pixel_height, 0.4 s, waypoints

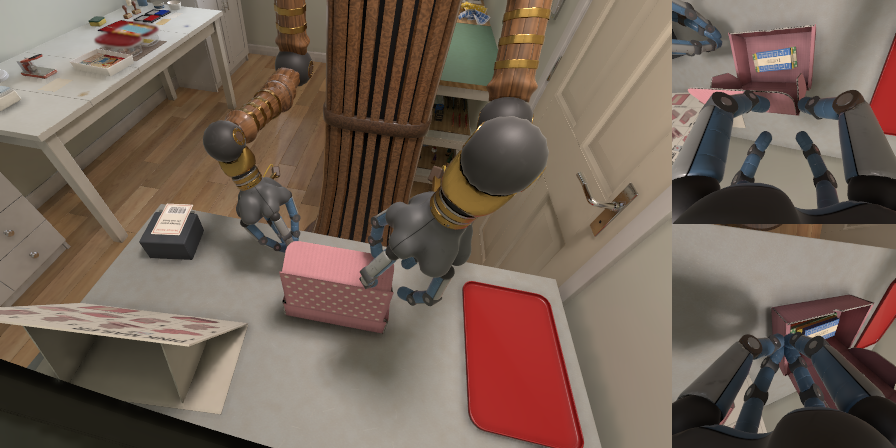R -99 638 493, 40 89 -22, 48 -40 -78, 4, tips 0 -11 181, 11 0 181, 0 12 181, -12 0 181. L 114 476 311, -25 96 11, 83 15 54, 62, tips 0 41 179, 41 0 179, 0 -41 179, -41 0 179. Base. Camera 751, 3 75 66, 100 -3 0

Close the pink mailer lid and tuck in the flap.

R287242113500500500496t500534476i454500461m500453461r546500462 L336256269507503473499t500500500i499500500m500500500r500500500 B500500500
